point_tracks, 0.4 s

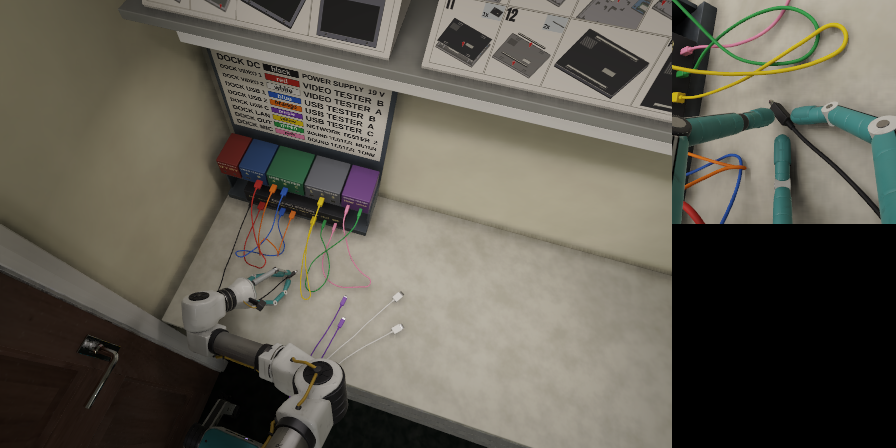R -152 158 1140, 60 -16 78, -48 71 51, 18, tips 0 -17 199, 14 6 199, -14 6 199. Base. Camera 1097, 1 -47 -88
0: (253.5, 287.9, 1.045)
1: (286.9, 271.9, 1.130)
2: (281.6, 280.1, 1.149)
3: (0.000, -0.017, 0.199)
4: (0.014, 0.006, 0.199)
5: (-0.014, 0.006, 0.199)
base: (0.000, 0.000, 0.000)

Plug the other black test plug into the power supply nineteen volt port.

0: (254.1, 288.8, 1.049)
1: (286.4, 274.4, 1.136)
2: (283.1, 279.5, 1.149)
3: (0.000, -0.008, 0.199)
4: (0.006, 0.003, 0.200)
5: (-0.007, 0.004, 0.199)
